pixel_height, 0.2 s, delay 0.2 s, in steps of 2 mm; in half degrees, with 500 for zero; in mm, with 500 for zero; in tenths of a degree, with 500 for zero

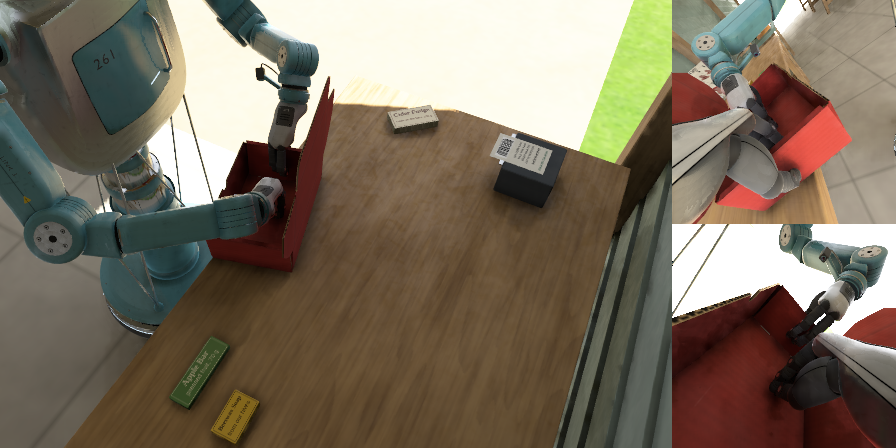R -130 892 665, 14 98 15, 27 -19 94, 0, tips 13 46 122, 21 45 123, 6 50 125. L -118 869 788, -1 100 -4, 21 4 98, 21, tips 16 -32 123, 21 -67 124, 4 -69 124. Base. Camera 1689, 0 81 58, 100 0 0

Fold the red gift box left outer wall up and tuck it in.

R274214396500500501500t507530483i497481488m499487493 L283161407502500500481t501487496i500511498m500505500 B500500500
